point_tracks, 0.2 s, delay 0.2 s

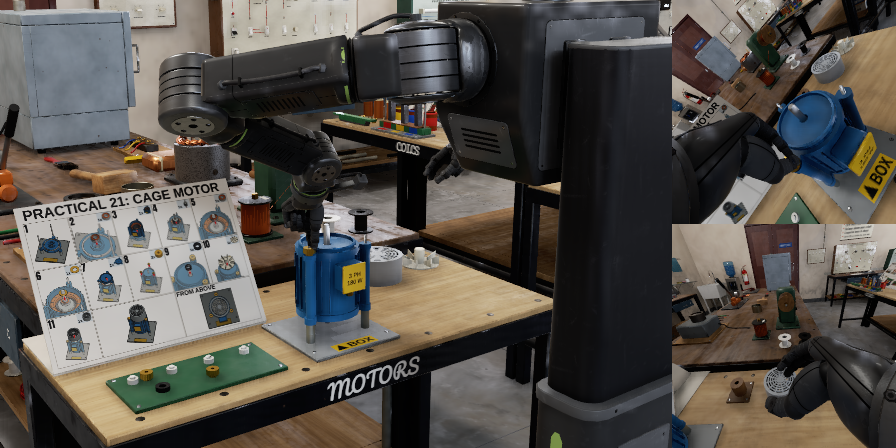R 203 -99 1790, -68 74 1, -27 -26 92, 35, tips 13 15 104, 20 63 105, 5 63 105, -8 34 56, -18 33 50. L -46 36 1558, 0 96 28, 28 27 -92, 0, tips 19 -34 102, 16 -46 104, 6 -38 53, -9 -36 47, -18 -35 43. Base. Camera 1412, -1 -96 -27
0: (473.6, 131.8, 1.789)
1: (439.1, 177.7, 1.765)
2: (429.0, 172.1, 1.815)
3: (0.013, 0.015, 0.104)
4: (0.020, 0.063, 0.105)
5: (0.005, 0.063, 0.105)
6: (-0.008, 0.034, 0.056)
7: (-0.018, 0.033, 0.050)
10: (308.2, 177.5, 1.524)
11: (310.5, 244.6, 1.549)
12: (307.6, 241.4, 1.567)
13: (0.019, -0.034, 0.102)
14: (0.016, -0.046, 0.104)
15: (0.006, -0.038, 0.053)
16: (-0.009, -0.036, 0.047)
17: (-0.018, -0.035, 0.043)
base: (0.000, 0.000, 0.000)

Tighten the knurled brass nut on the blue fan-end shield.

0: (473.2, 131.8, 1.789)
1: (438.7, 177.8, 1.765)
2: (428.6, 172.1, 1.816)
3: (0.012, 0.016, 0.104)
5: (0.005, 0.062, 0.105)
7: (-0.017, 0.033, 0.050)
10: (308.0, 180.5, 1.526)
11: (309.0, 247.7, 1.549)
12: (308.5, 244.4, 1.568)
13: (0.016, -0.048, 0.097)
14: (0.017, -0.033, 0.098)
